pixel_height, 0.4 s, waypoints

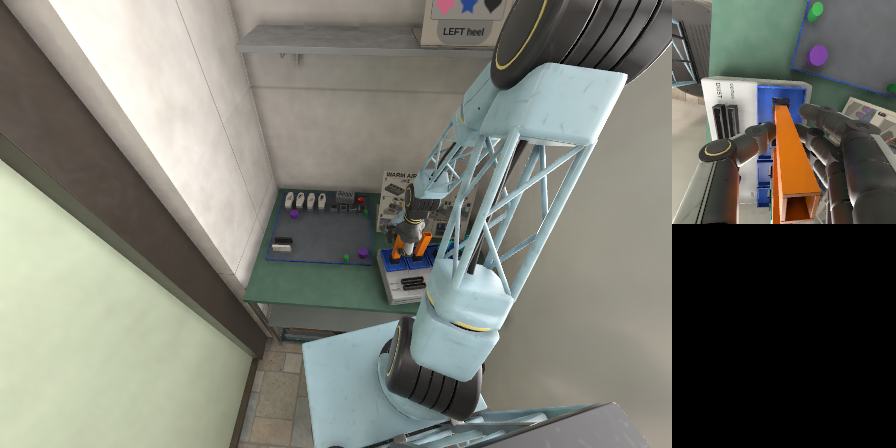R 245 766 528, -2 100 8, -14 -8 99, 17, tips 0 -21 176, 30 28 178, 0 19 179, -30 28 178. Base. Camera 952, 0 77 64, 100 0 0

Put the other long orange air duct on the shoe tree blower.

R398246175500500500487t500500501i500501500m500496499r500501500 B500500500
